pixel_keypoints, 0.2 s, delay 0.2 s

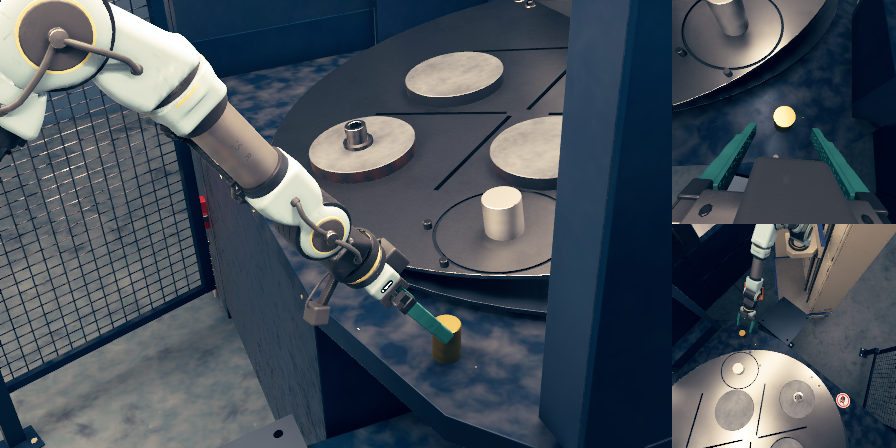R 115 120 1081, 58 50 64, 47 44 -77, 80. Camera 765, -7 -85 -53

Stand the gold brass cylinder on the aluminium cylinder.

R545583513574617512616676513
